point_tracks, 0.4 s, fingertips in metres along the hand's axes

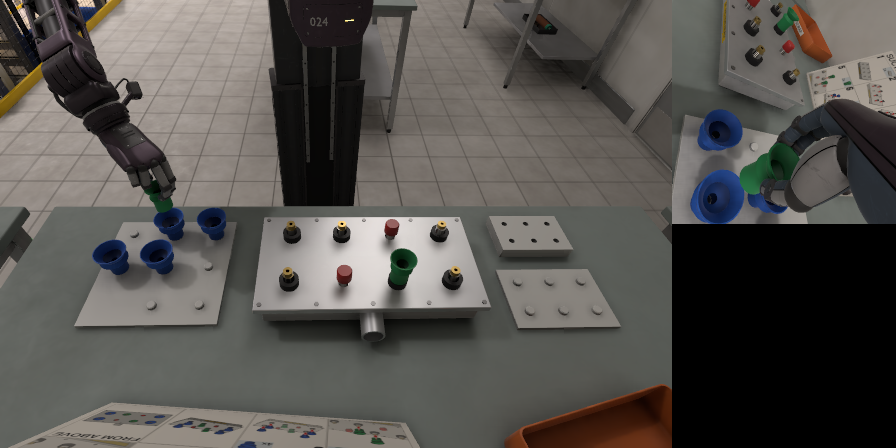R -305 -60 641, -4 75 66, 84 38 -39, 21, tips 13 23 104, 20 56 105, 5 57 105, -8 36 47, -18 35 43. Base. Camera 583, 3 -67 -74
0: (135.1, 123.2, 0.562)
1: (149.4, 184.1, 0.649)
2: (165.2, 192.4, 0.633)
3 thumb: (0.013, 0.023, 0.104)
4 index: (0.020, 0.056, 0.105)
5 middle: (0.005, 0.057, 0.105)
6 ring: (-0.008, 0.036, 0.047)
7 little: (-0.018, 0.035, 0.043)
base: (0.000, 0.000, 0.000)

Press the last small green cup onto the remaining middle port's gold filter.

0: (200.7, 118.5, 0.545)
1: (207.1, 181.9, 0.632)
2: (223.9, 189.9, 0.617)
4 index: (0.021, 0.056, 0.105)
5 middle: (0.005, 0.056, 0.105)
6 ring: (-0.008, 0.035, 0.050)
7 little: (-0.017, 0.034, 0.046)
